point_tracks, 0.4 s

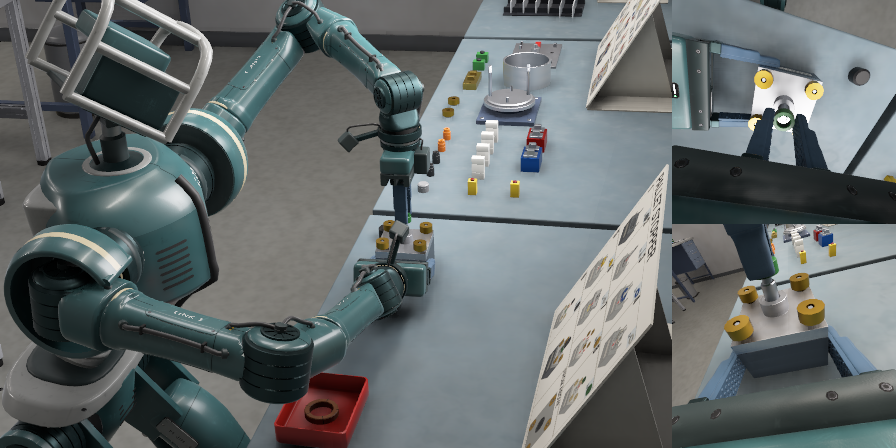R 109 67 1849, 24 -18 95, 97 5 -24, 84. L 110 -19 1837, 7 89 46, 23 -46 86, 23. Base. Camera 943, -7 -89 -46
0: (387.0, 279.9, 1.734)
1: (370.5, 261.7, 1.861)
2: (432.4, 265.2, 1.836)
10: (399.3, 144.1, 1.782)
11: (404.5, 205.4, 1.856)
12: (399.8, 217.2, 1.819)
base: (0.000, 0.000, 0.000)

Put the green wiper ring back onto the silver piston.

0: (386.6, 280.1, 1.734)
1: (373.3, 261.9, 1.860)
2: (429.3, 264.9, 1.837)
10: (399.3, 145.8, 1.783)
11: (403.3, 210.1, 1.847)
12: (401.1, 215.6, 1.830)
